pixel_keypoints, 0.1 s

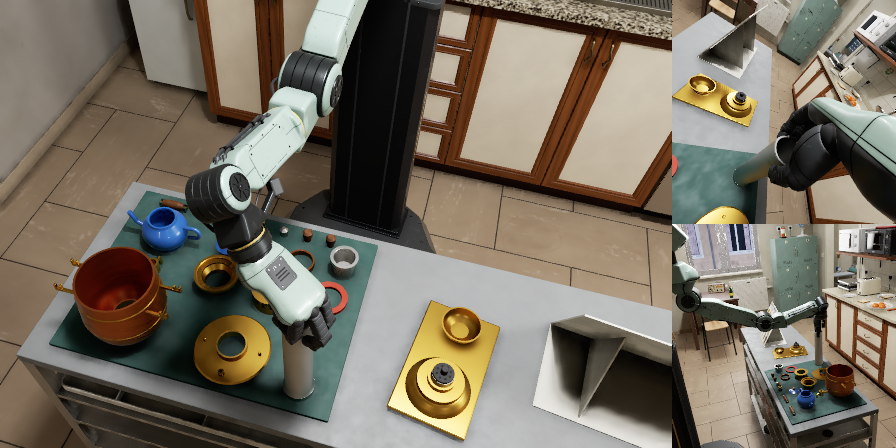R -61 156 974, -4 63 77, 78 51 -37, 44, tips 20 24 148, 31 87 149, 8 87 149, -13 49 75. Base. Camera 1093, 4 -64 -77

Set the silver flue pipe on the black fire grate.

R460581500449631497472658503t501518496i499490498m500490497r500500498 B500500500
